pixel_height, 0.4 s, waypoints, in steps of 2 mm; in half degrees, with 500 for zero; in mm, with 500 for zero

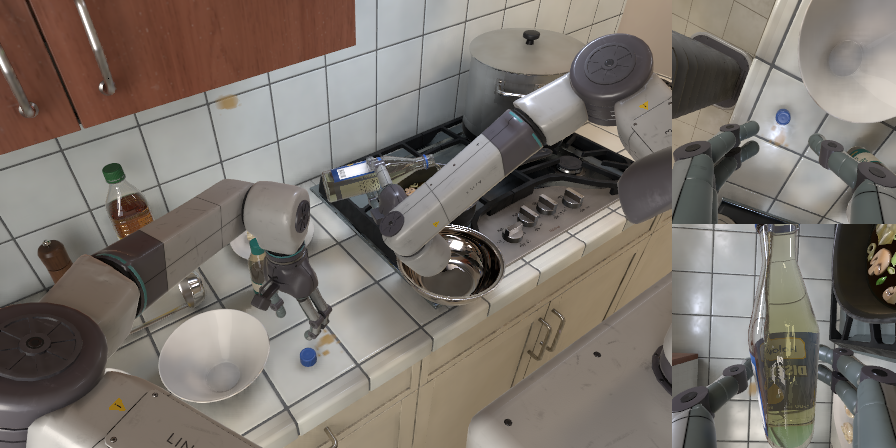R 48 617 850, -31 2 95, 10 99 2, 57, tips 0 -36 145, 12 38 147, -12 39 147. L -99 678 538, 0 100 0, -83 0 56, 51, tips 0 34 145, 12 -33 147, -12 -34 147. Camera 1724, -3 66 75, 100 5 0

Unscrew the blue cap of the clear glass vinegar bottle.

R372176554500500500485t500532490i500471494m500471494 L267318559500500500499t500500500i500500501m500500500
